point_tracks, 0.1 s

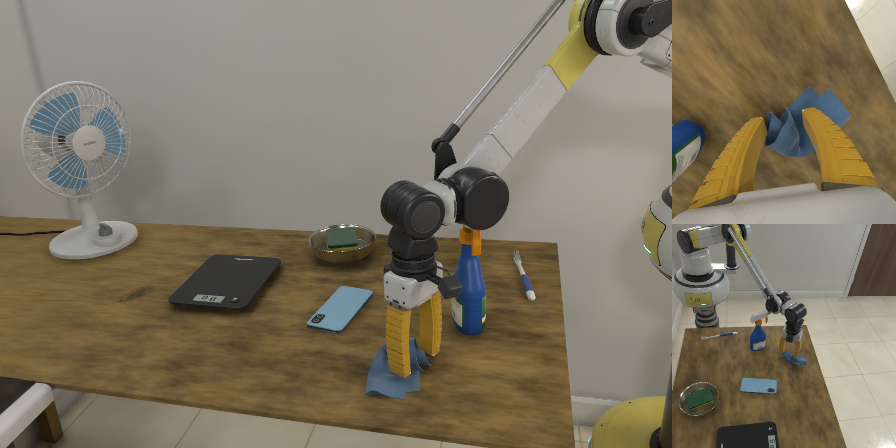R 126 219 1033, 6 92 38, -69 32 -65, 53. Camera 620, -7 -92 -38
0: (412.9, 294.0, 0.987)
1: (428.0, 349.9, 1.057)
2: (399.7, 370.9, 1.009)

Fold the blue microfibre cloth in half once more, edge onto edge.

0: (412.9, 293.9, 0.987)
1: (420.6, 355.3, 1.044)
2: (407.7, 364.9, 1.022)
